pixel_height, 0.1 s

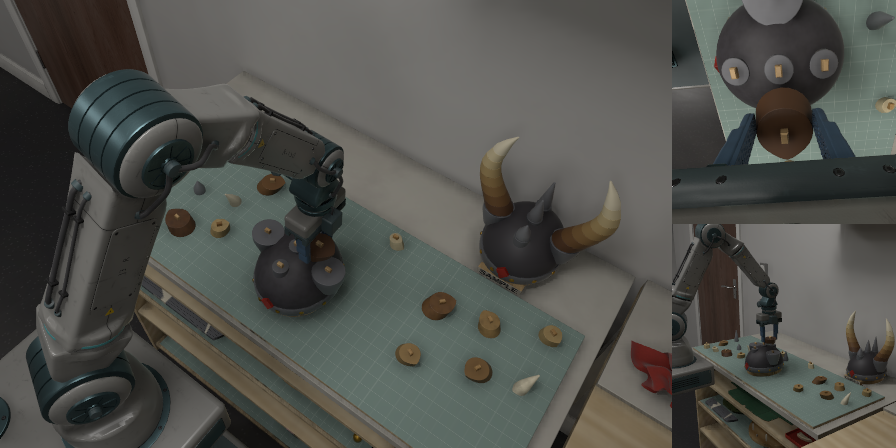R -20 858 597, 0 100 0, 59 0 80, 56. Base. Camera 1042, 1 80 60, 100 -2 0

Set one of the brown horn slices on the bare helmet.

R316244183500500500490 B500500500
